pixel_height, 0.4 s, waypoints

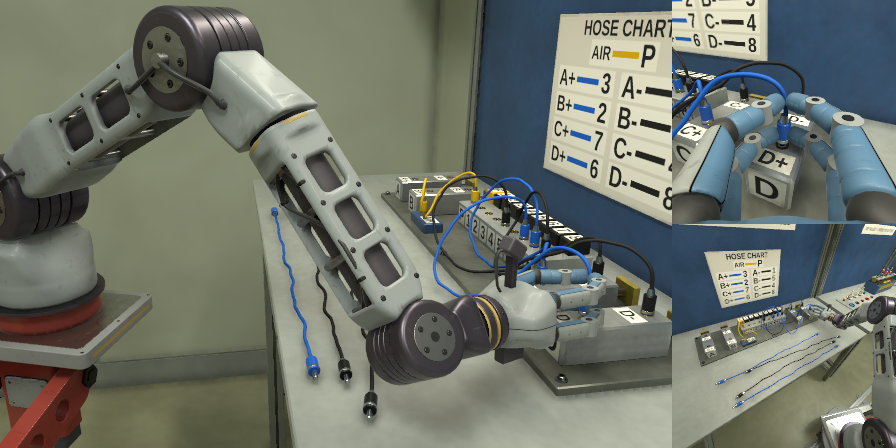R 296 306 658, 87 1 50, 50 -9 -86, 0, tips 18 -6 147, 18 10 147, -18 10 146, -18 -13 146. Base. Camera 402, 0 32 95, 100 0 0

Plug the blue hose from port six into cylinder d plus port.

R580304081500500500499t500528482i500462475m500465478r500534479 B500500500
